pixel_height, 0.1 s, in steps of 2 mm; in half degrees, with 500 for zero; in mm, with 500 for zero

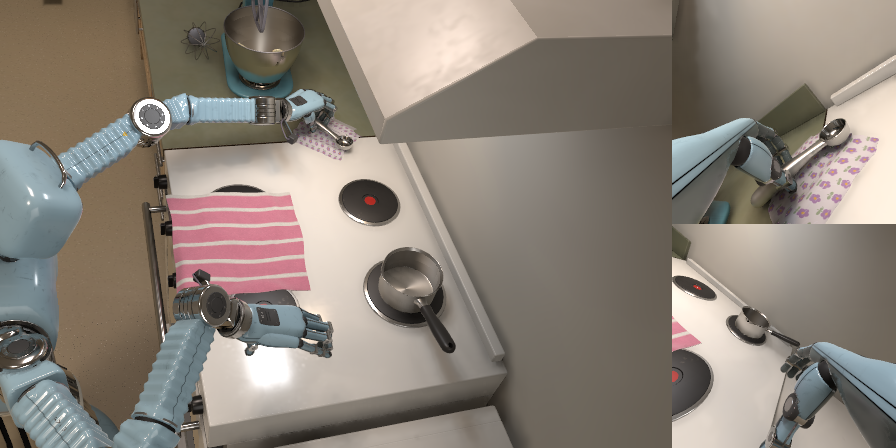R 89 1121 687, 0 100 0, 96 0 26, 108, tips 16 23 126, 25 155 127, 7 155 127, -11 156 122, -28 156 103. L 154 1245 1463, 19 96 19, -68 27 -68, 21, tips 16 -72 128, 25 -108 128, 6 -110 127, -11 -109 123, -28 -108 107. Camera 2183, 12 74 66, 99 -16 0

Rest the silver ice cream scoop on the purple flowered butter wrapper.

R285343531 L317123468500500500519t500511499i500489500m500491500r500493500l500486499
